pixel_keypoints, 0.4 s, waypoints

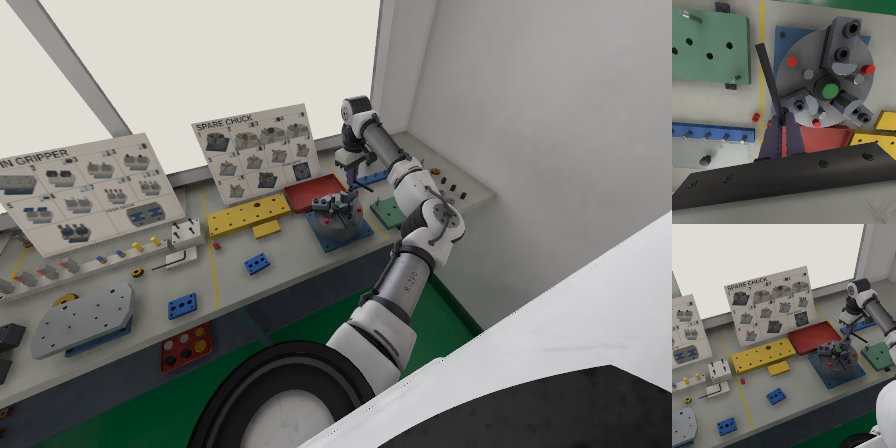R 53 -145 749, 0 66 75, -72 52 -46, 7. Base. Head -26 49. Camera 1469, 0 -66 -75

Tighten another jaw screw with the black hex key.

R517385500515432498514435502 B500500500
